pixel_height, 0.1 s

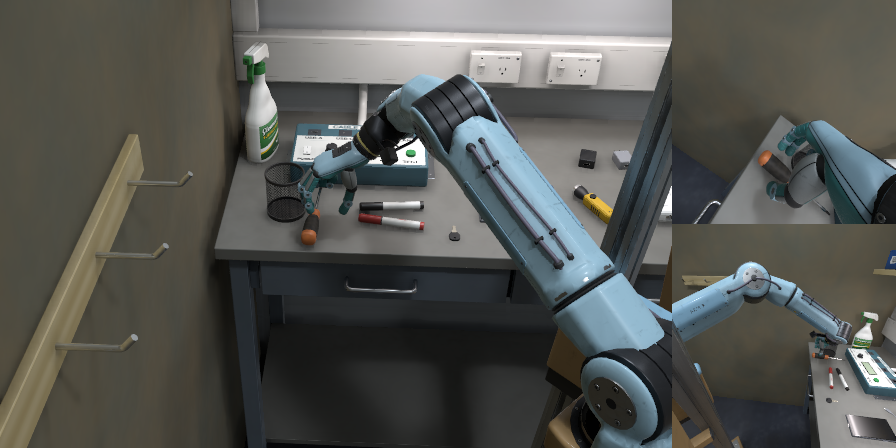R -19 979 1320, -14 99 -8, -99 -14 -3, 47, tips 15 16 124, 24 78 125, 6 78 125, -10 40 66, -21 39 60. Camera 1064, 0 61 79, 100 0 0

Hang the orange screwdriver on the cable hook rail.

R323204084500503501501t500499500i500500500m500501500r500499500
